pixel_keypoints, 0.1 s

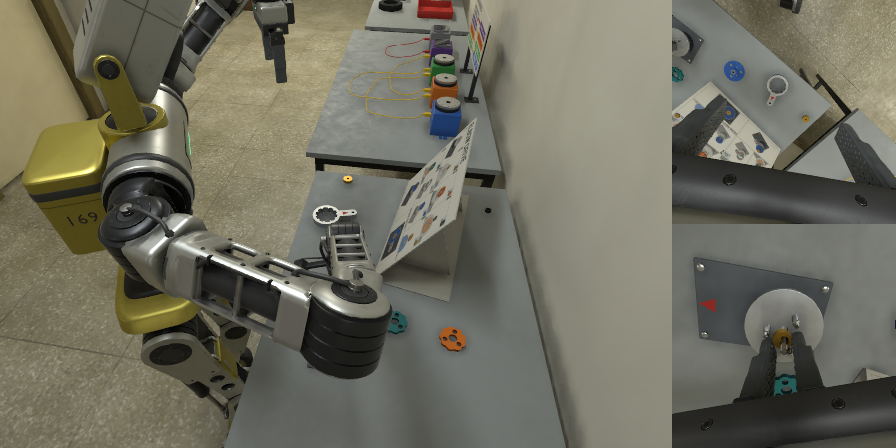R 15 177 830, -1 71 70, -23 -68 69, 18. L -125 -327 788, 0 71 70, -30 -67 68, 110. Base. Camera 786, 0 -71 -70

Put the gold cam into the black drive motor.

R506569501507630504503613498 L431163500 B500500500
